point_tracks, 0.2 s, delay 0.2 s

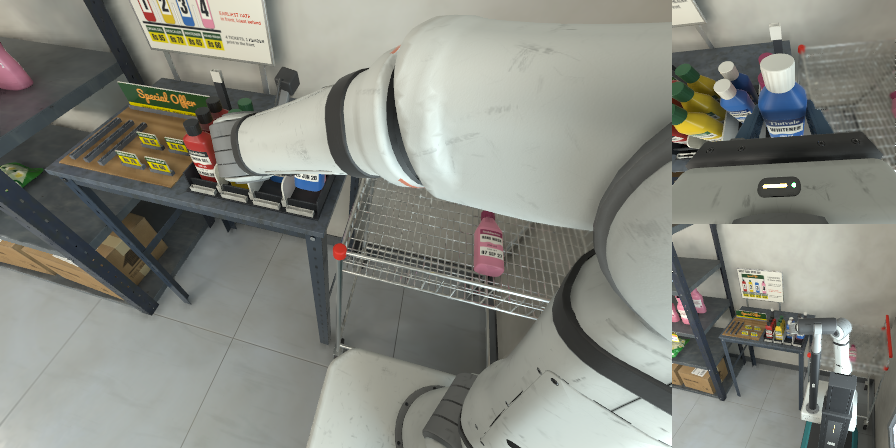R -50 -148 556, 24 -27 93, 96 22 -18, 58. Base. Camera 1413, 0 -61 -79
0: (281.7, 144.8, 0.444)
1: (288.4, 139.2, 0.563)
2: (328.0, 146.5, 0.549)
base: (0.000, 0.000, 0.000)

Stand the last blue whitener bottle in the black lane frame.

0: (232.2, 149.7, 0.472)
1: (250.2, 129.7, 0.578)
2: (282.9, 135.6, 0.567)
